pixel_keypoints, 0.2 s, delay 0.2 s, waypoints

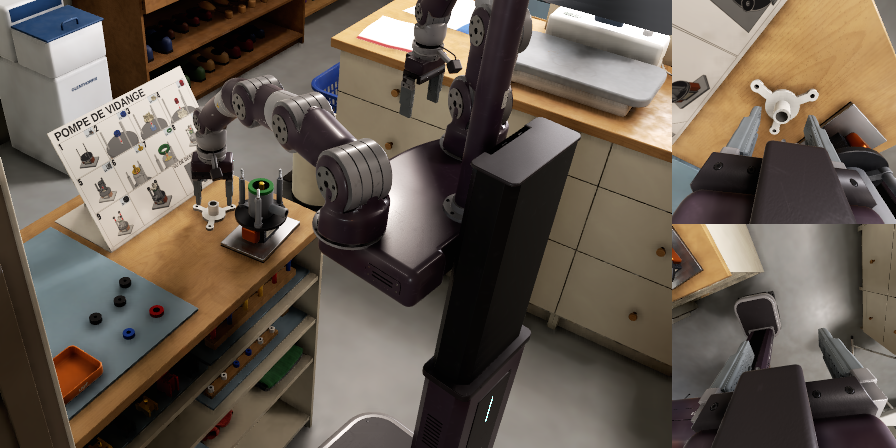R 194 -280 1743, -6 78 62, 67 -43 61, 94. L -298 -62 1834, -6 78 62, 100 1 8, 63. Base. Camera 1159, 6 -78 -62

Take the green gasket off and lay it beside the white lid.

R589248500567331500596307500 L379348463401414464361413464 B500499500
